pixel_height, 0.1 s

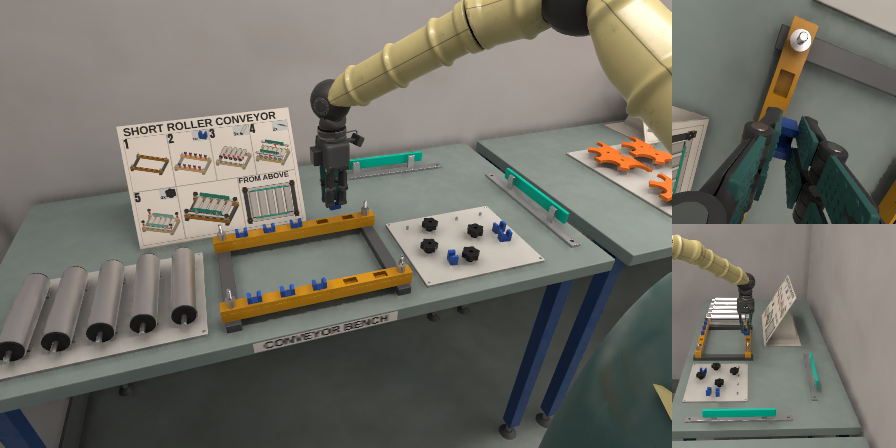R -13 542 914, 1 100 -1, 34 -1 -94, 15. Base. Camera 659, -1 56 83, 100 2 0

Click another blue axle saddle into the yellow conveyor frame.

R321202094501507501485 B500500500
